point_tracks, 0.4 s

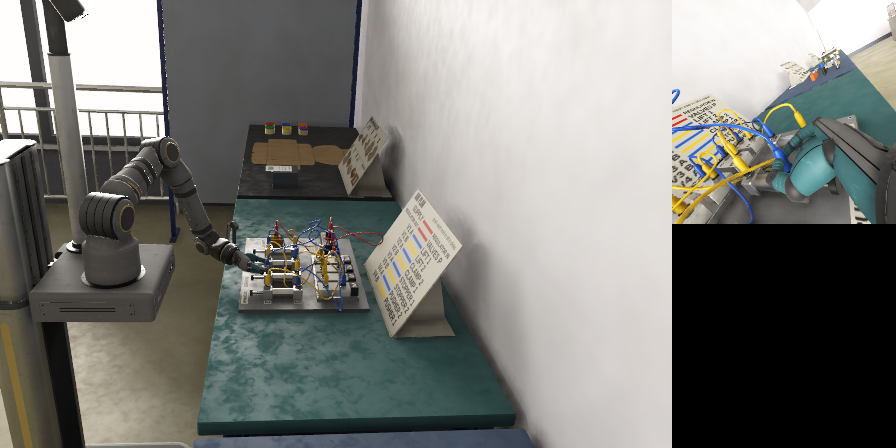R -192 126 1658, 95 21 25, 14 42 -90, 0, tips 18 30 90, 15 47 92, 6 38 53. Base. Camera 832, 6 -92 -39
0: (229.1, 258.2, 1.628)
1: (269.6, 264.4, 1.667)
2: (269.9, 267.7, 1.649)
3: (0.018, 0.030, 0.090)
4: (0.015, 0.047, 0.092)
5: (0.006, 0.038, 0.053)
base: (0.000, 0.000, 0.000)

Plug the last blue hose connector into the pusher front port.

0: (228.6, 256.5, 1.628)
1: (269.1, 262.8, 1.667)
2: (269.3, 266.1, 1.649)
3: (0.018, 0.048, 0.080)
4: (0.021, 0.028, 0.076)
